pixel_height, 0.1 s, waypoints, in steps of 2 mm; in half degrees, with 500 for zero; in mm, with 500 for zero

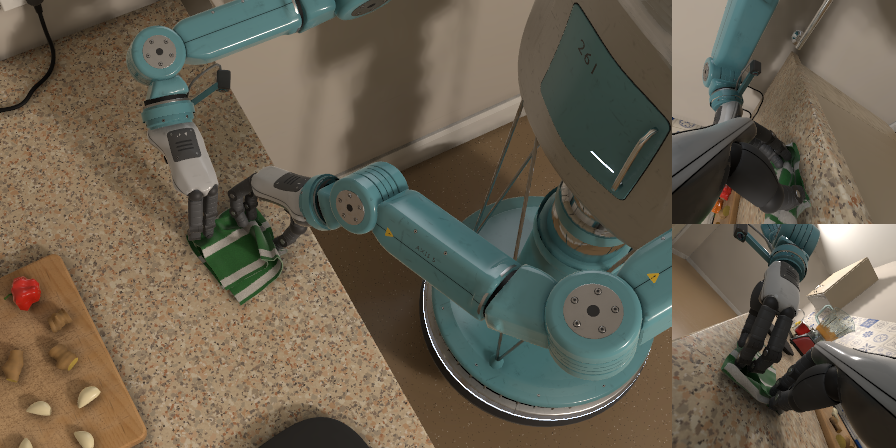R -121 1171 567, 3 90 -44, 34 -42 -84, 0, tips 15 39 126, 22 51 126, 3 49 126. L -41 1175 570, -28 95 -17, 74 10 -66, 37, tips 15 -21 124, 21 -73 125, 4 -73 126. Camera 2094, 4 90 44, 100 -4 0

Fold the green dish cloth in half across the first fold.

R200226461500500500501t501517494i498489495m501494497 L264227458500501499500t501500500i500500500m500501500
